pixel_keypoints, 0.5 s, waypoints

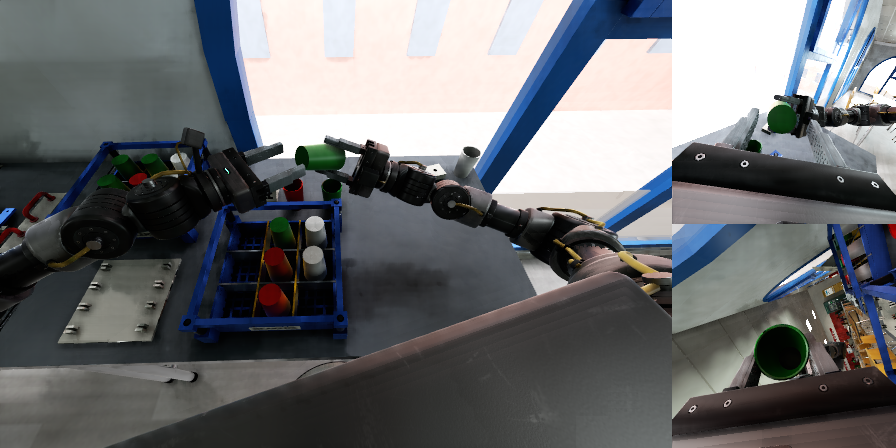R -22 -143 531, -95 -28 -17, -32 73 60, 55. L -89 -117 466, 80 -45 41, 60 65 -46, 67. Base. Head -17 54. Camera 1451, 0 -58 -81

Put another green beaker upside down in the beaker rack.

R541423501493374506484417495 L415440575478412585465393542 B500500500
